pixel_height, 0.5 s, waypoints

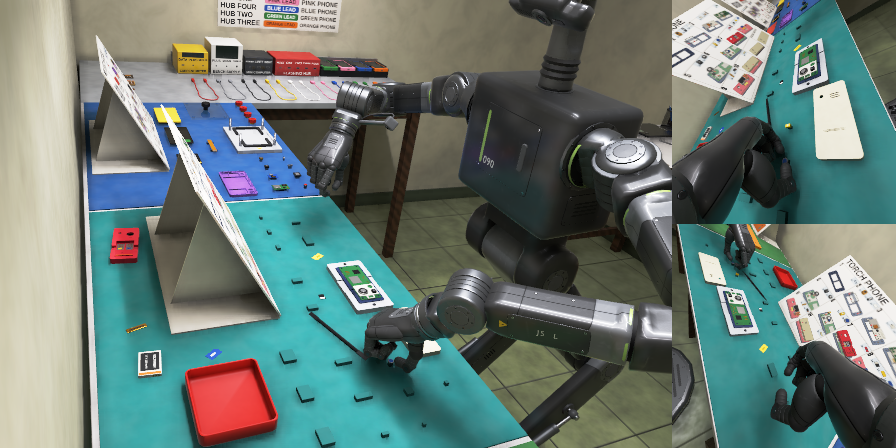R 49 535 1144, 0 100 0, -46 0 -89, 11, tips 17 28 107, 17 66 108, 6 43 74, -10 40 66, -21 39 59. L 164 630 711, 0 100 1, 77 1 -64, 7, tips 18 -31 106, 18 -63 108, 7 -44 74, -10 -40 66, -21 -39 60. Base. Camera 634, 6 47 88, 99 -12 0

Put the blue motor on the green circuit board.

R329193099500500500499t500500500i500500500m500500500r500500499l500500500 L388362005500500500493t500495500i501507500m500500500r500500500l500500499 B500500500
